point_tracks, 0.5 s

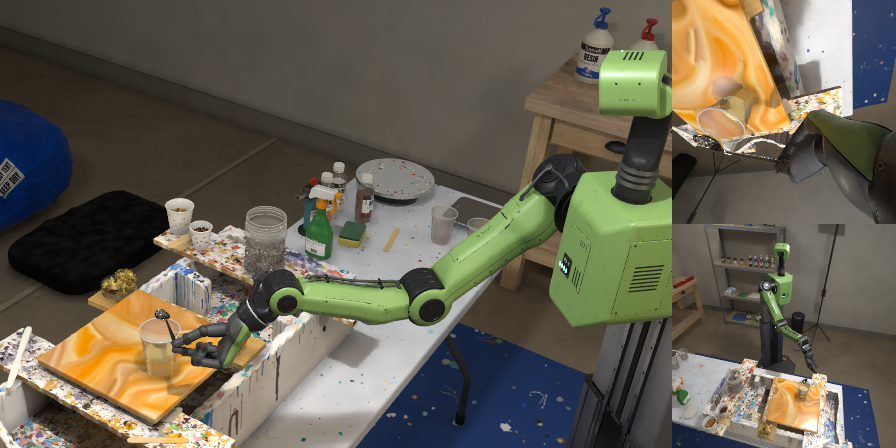R -291 229 1715, -99 6 -13, 1 93 36, 0, tips 16 40 124, 17 51 125, 6 45 63, -10 43 55. Camera 1473, 8 -85 -52
0: (242.8, 341.3, 1.731)
1: (177.6, 341.7, 1.711)
2: (178.4, 351.2, 1.719)
3: (0.016, 0.040, 0.124)
4: (0.017, 0.051, 0.125)
5: (0.006, 0.045, 0.063)
6: (-0.010, 0.043, 0.055)

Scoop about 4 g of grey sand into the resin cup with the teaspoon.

0: (241.4, 343.4, 1.726)
1: (176.0, 343.4, 1.705)
2: (176.7, 353.1, 1.712)
3: (0.019, 0.072, 0.108)
4: (0.024, 0.018, 0.105)
6: (-0.010, 0.044, 0.055)
